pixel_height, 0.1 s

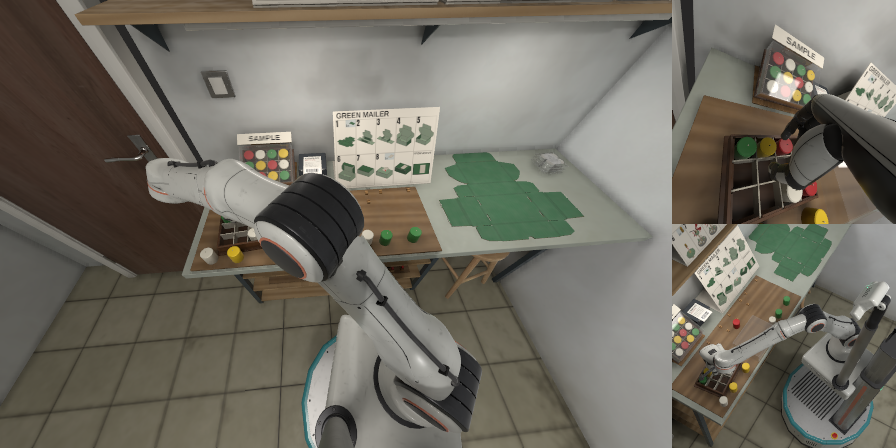R -331 598 498, -1 100 -1, 36 1 93, 32, tips 21 29 176, 22 103 178, 9 62 106, -14 57 94, -31 56 84. Camera 697, 0 81 59, 100 0 0

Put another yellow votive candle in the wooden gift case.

R246216106500512500502t500499500i500500500m500500500r500500499l501500501
